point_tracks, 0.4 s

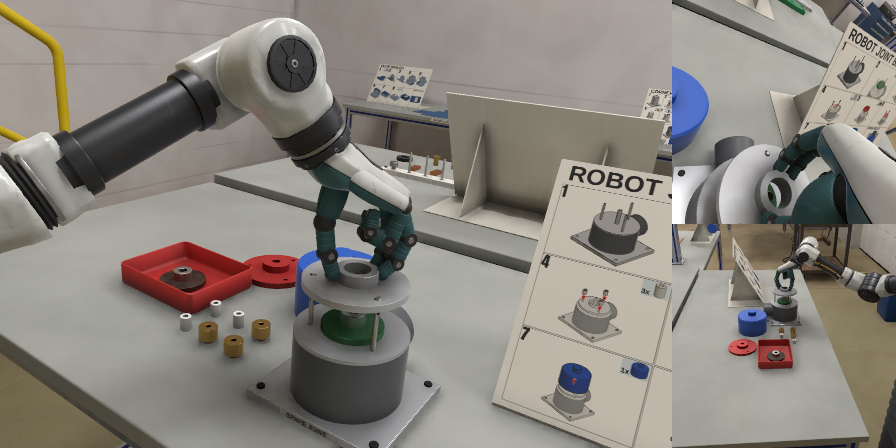R 22 43 566, -8 94 33, 93 -5 36, 38, tips 15 20 125, 24 73 125, 6 73 125, -10 43 56, -22 41 51. Base. Camera 387, 8 -94 -33
0: (368.1, 151.4, 0.526)
1: (330.5, 266.1, 0.555)
2: (381.1, 262.1, 0.576)
3: (0.015, 0.020, 0.125)
4: (0.024, 0.073, 0.125)
5: (0.006, 0.073, 0.125)
6: (-0.010, 0.043, 0.056)
7: (-0.022, 0.041, 0.051)
base: (0.000, 0.000, 0.000)

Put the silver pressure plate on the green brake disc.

0: (366.3, 154.8, 0.528)
1: (335.6, 268.5, 0.559)
2: (373.2, 265.4, 0.575)
3: (0.018, 0.047, 0.117)
4: (0.023, 0.060, 0.122)
5: (0.005, 0.059, 0.121)
6: (-0.010, 0.042, 0.056)
7: (-0.022, 0.041, 0.050)
